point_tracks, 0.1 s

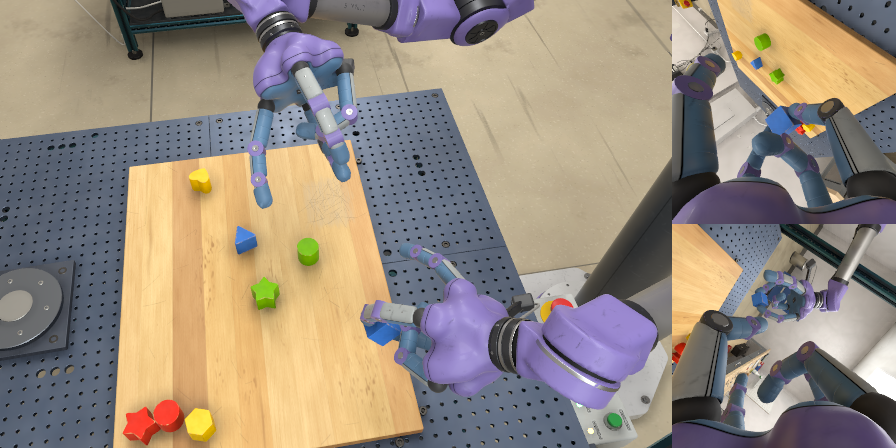R 5 -83 749, 42 89 -17, -5 -16 -99, 70, tips 0 -45 179, -26 0 113, 0 45 179, -109 0 179. L 67 136 770, -65 2 76, 68 46 57, 28, tips 0 23 179, 110 0 179, 0 -25 180, 26 0 114. Camera 899, 0 -59 -81
0: (301.1, 80.9, 0.768)
1: (340.0, 168.2, 0.793)
2: (337.3, 149.5, 0.704)
3: (0.000, -0.045, 0.179)
4: (-0.026, 0.000, 0.113)
5: (0.000, 0.045, 0.179)
6: (-0.109, 0.000, 0.179)
10: (457.7, 335.9, 0.679)
11: (395.8, 331.1, 0.783)
12: (373.2, 318.2, 0.756)
13: (0.000, 0.023, 0.179)
14: (0.110, 0.000, 0.179)
15: (0.000, -0.025, 0.180)
16: (0.026, 0.000, 0.114)

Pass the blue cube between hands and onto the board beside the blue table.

0: (304.0, 86.9, 0.765)
1: (343.2, 174.3, 0.790)
2: (341.1, 156.3, 0.701)
4: (-0.026, 0.000, 0.114)
10: (457.3, 322.1, 0.669)
11: (389.9, 315.7, 0.768)
12: (377.2, 300.5, 0.752)
13: (0.000, 0.012, 0.174)
15: (0.000, -0.012, 0.173)
